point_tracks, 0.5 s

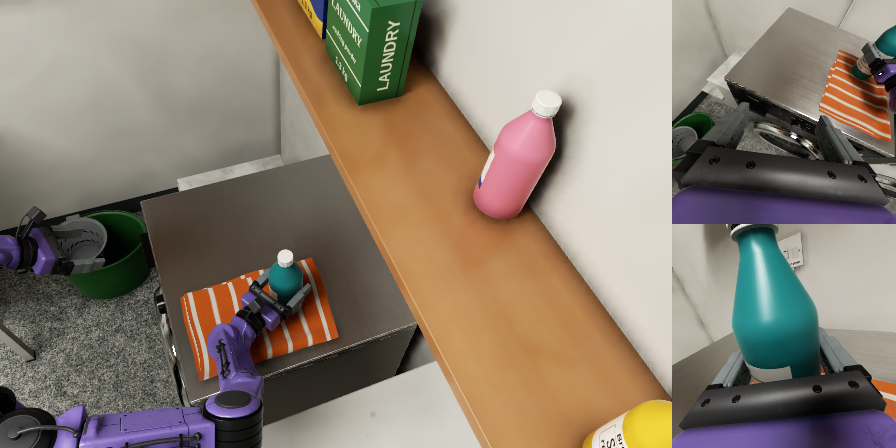R -106 129 1287, 61 -62 49, 79 53 -30, 81. L -551 53 1209, 57 -3 82, 63 66 -41, 93. Camera 1235, 7 -58 -82
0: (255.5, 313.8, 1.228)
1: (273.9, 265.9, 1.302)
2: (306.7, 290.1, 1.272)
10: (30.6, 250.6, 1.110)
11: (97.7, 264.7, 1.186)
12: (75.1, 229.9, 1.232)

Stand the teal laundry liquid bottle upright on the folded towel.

0: (255.5, 315.4, 1.234)
1: (275.5, 268.9, 1.306)
2: (305.0, 290.7, 1.278)
10: (30.1, 250.8, 1.110)
11: (97.3, 264.8, 1.185)
12: (74.8, 230.0, 1.232)
